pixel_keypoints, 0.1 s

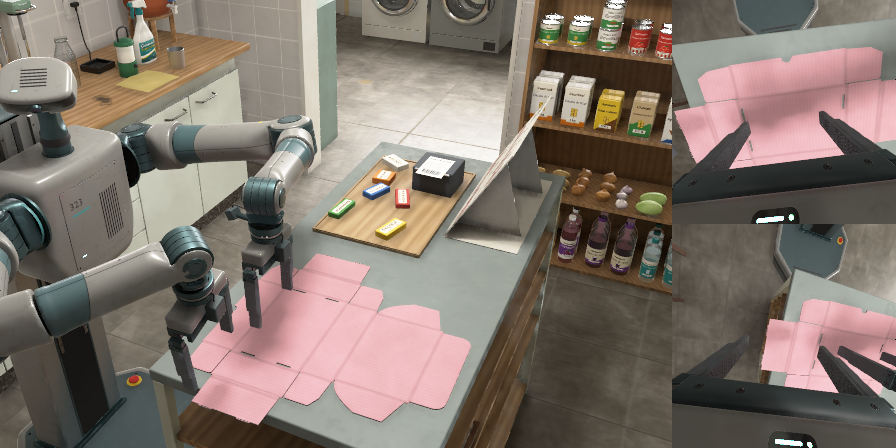R -233 238 1289, 2 74 67, 36 -63 68, 128. L -135 166 1487, 1 85 53, 41 -49 77, 128. Base. Camera 992, -1 -85 -52

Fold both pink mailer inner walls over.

R376615496363730488404645493 L432545500452586500418646500 B500500500
